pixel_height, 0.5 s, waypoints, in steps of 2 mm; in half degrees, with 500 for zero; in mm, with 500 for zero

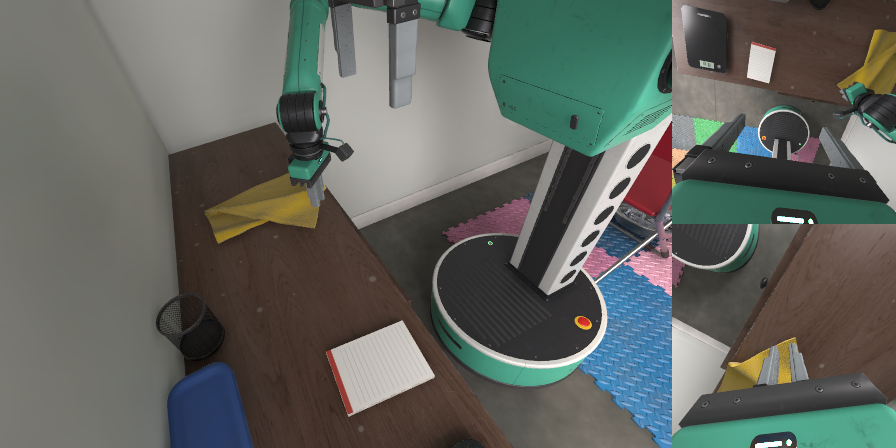R -101 459 582, -1 100 0, -37 -1 -93, 15. L 23 128 367, 0 100 -2, -41 1 91, 110. Camera 1342, -8 68 73, 99 12 0

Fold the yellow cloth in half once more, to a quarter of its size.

R312203432500497500510 L370077607500500500500
